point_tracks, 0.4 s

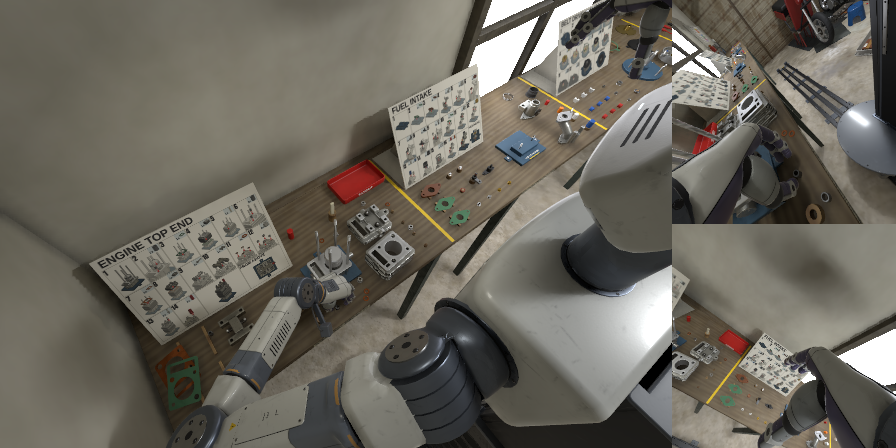R 468 -294 576, 0 54 84, -58 -69 44, 96, tips 15 -12 123, 21 106 124, 4 106 125, -13 107 122, -28 104 102. L 5 222 919, 0 54 84, -84 46 -29, 30, tips 15 -24 124, 24 -69 125, 7 -70 125, -10 -40 66, -21 -39 60. Base. Camera 950, 0 -54 -84
0: (659.4, -26.1, 0.475)
1: (635.3, 70.7, 0.550)
2: (573.0, 39.9, 0.602)
3: (0.015, -0.012, 0.123)
4: (0.021, 0.106, 0.124)
5: (0.004, 0.106, 0.125)
6: (-0.013, 0.107, 0.122)
7: (-0.028, 0.104, 0.102)
10: (337.0, 286.2, 0.818)
11: (329.3, 307.4, 0.912)
12: (344.4, 298.0, 0.926)
13: (0.015, -0.024, 0.124)
14: (0.024, -0.069, 0.125)
15: (0.007, -0.070, 0.125)
16: (-0.010, -0.040, 0.066)
17: (-0.021, -0.039, 0.060)
base: (0.000, 0.000, 0.000)

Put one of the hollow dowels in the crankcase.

0: (659.7, -26.4, 0.475)
1: (635.4, 70.5, 0.550)
2: (573.2, 39.7, 0.601)
10: (336.3, 286.9, 0.827)
11: (328.9, 307.5, 0.921)
12: (343.9, 298.2, 0.935)
14: (0.024, -0.068, 0.125)
15: (0.006, -0.069, 0.125)
